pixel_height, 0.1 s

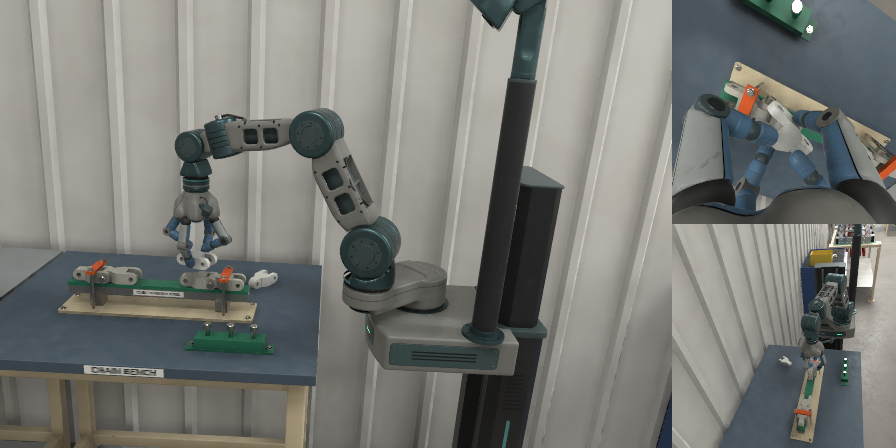R -298 484 1255, 1 100 0, -95 1 31, 26, tips 0 -22 128, 29 0 161, 0 23 128, -29 0 161. Base. Camera 636, 2 29 96, 100 -6 0

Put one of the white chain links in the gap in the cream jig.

R173252153500482501501t500499500i488500496m500501500r513500496 B500500500
